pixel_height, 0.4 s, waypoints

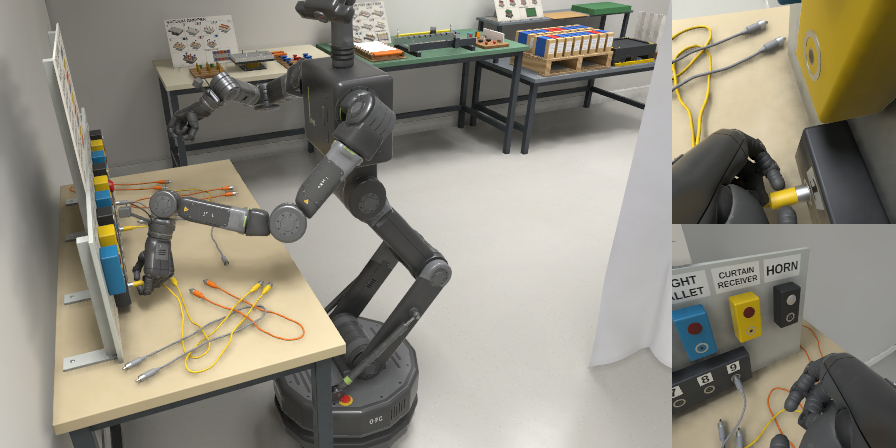R -501 645 1727, -27 83 -50, -88 0 48, 12, tips 17 28 106, 17 66 108, 6 44 74, -10 40 66, -21 39 60. L -512 834 1211, -60 80 9, -42 -40 81, 6, tips 17 -32 106, 18 -62 107, 6 -43 70, -10 -40 62, -21 -40 56. Base. Camera 880, -1 48 88, 100 2 0

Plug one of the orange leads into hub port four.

R178140235500500500501t500500500i500500500m500500500r500500499l500500500 L148270082497515500507t500504500i499495500m500499504r500500504l500500503 B500500500
